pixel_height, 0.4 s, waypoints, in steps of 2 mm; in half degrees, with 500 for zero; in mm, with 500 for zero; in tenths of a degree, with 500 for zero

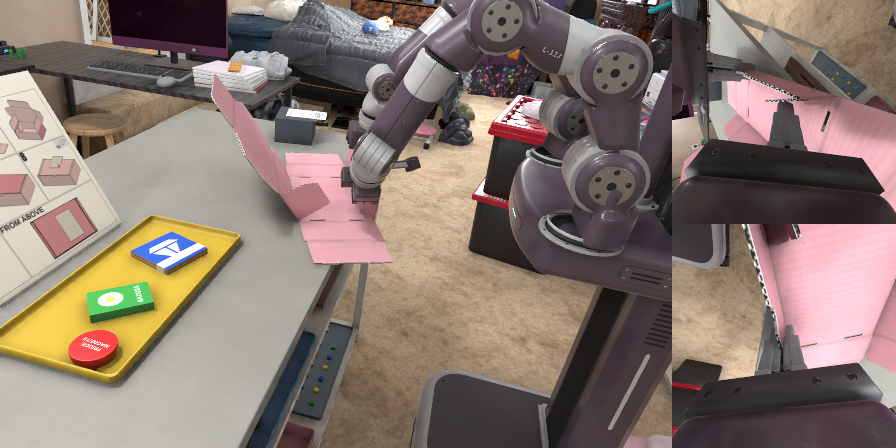R 100 439 1083, -9 98 15, -98 -7 -18, 7. L 89 430 952, -3 67 74, 9 74 -66, 0. Base. Camera 1283, 5 47 88, 100 -10 0

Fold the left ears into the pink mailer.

R359172421499500500493 L353193433476506512500
